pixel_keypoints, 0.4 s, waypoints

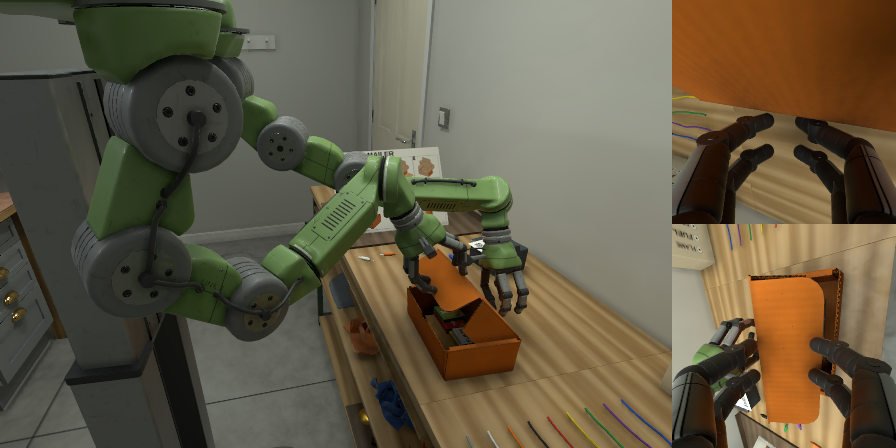R 221 103 761, 55 73 41, -83 54 13, 52, tips 18 -34 146, 18 34 146, -18 34 146, -18 -34 146. L 384 188 844, 14 99 6, -11 -4 99, 21, tips 19 18 146, 18 -18 147, -18 -18 147, -18 19 146. Base. Camera 1464, -2 -91 -42

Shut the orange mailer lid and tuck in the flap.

R584520514626567513594596513t500500500i500500500m500499500r500500500 L659545499660618503671626495t500501499i500500500m500500500r500501499 B500500500
